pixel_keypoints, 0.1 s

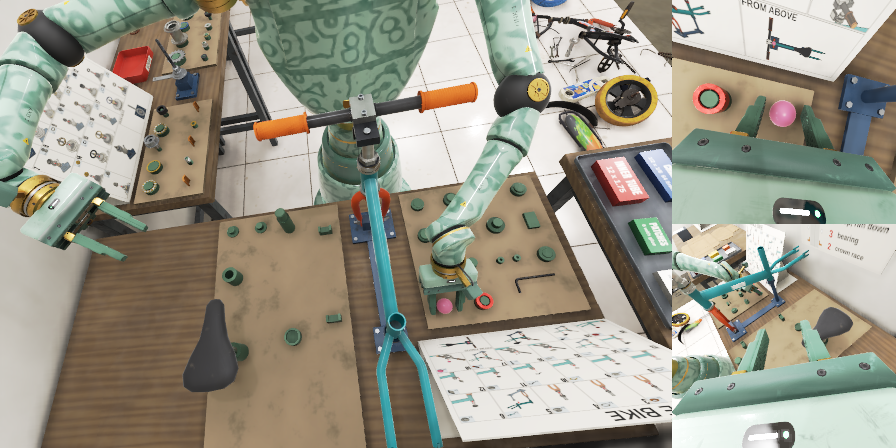R -342 27 509, 85 49 21, -40 85 -35, 45. L 255 193 717, 16 82 55, -99 15 7, 50. Base. Camera 787, -13 -43 -90

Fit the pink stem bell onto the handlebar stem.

R219469499306498499281549500 L610565499602623497614621501 B500500500
